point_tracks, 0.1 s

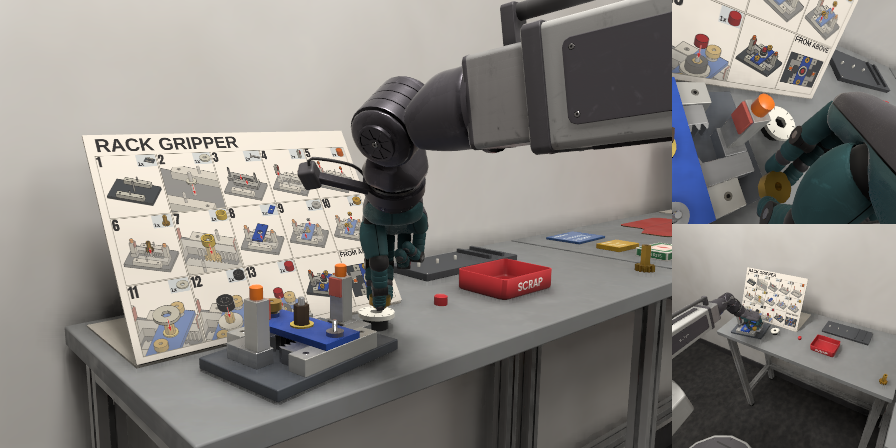R 52 83 740, 1 99 15, 7 -15 99, 17, tips 15 28 121, 24 60 122, 6 60 122, -8 29 65, -17 31 56. Camera 280, -1 -99 -16
0: (378.8, 192.0, 0.722)
1: (378.7, 296.8, 0.722)
2: (378.7, 288.7, 0.758)
3: (0.015, 0.028, 0.121)
4: (0.024, 0.060, 0.122)
5: (0.006, 0.060, 0.122)
6: (-0.008, 0.029, 0.065)
7: (-0.017, 0.031, 0.056)

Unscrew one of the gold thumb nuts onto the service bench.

0: (409.9, 198.9, 0.760)
1: (408.9, 296.9, 0.767)
2: (412.0, 292.3, 0.788)
3: (0.016, 0.042, 0.117)
4: (0.022, 0.051, 0.119)
5: (0.006, 0.052, 0.119)
6: (-0.009, 0.029, 0.063)
7: (-0.016, 0.031, 0.057)
